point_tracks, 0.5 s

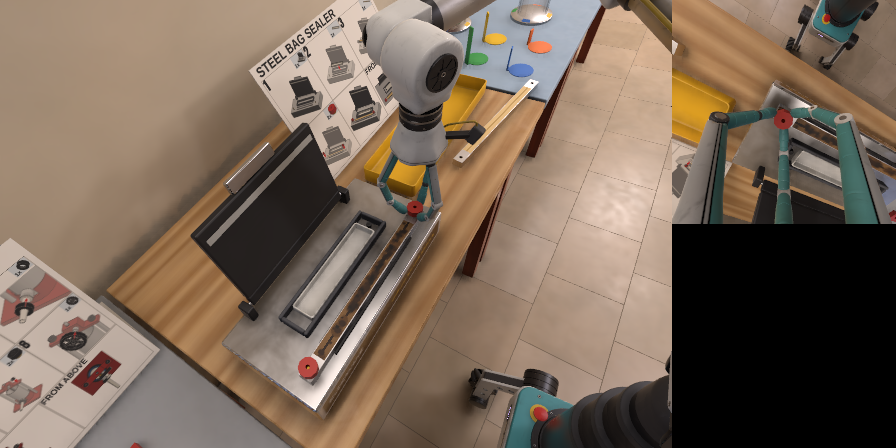R 146 -29 713, 13 60 79, -56 70 -44, 25, tips 0 -19 199, 15 9 199, -17 9 199. Base. Camera 1532, -13 -59 -79
0: (416.8, 160.0, 0.618)
1: (419.9, 199.2, 0.723)
2: (408.5, 215.9, 0.703)
3: (0.000, -0.019, 0.199)
4: (0.015, 0.009, 0.199)
5: (-0.017, 0.009, 0.199)
base: (0.000, 0.000, 0.000)

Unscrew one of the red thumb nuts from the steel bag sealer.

0: (417.0, 159.7, 0.617)
1: (410.0, 202.2, 0.721)
2: (419.7, 212.4, 0.704)
3: (0.000, -0.009, 0.197)
4: (0.006, 0.001, 0.195)
5: (-0.004, 0.003, 0.195)
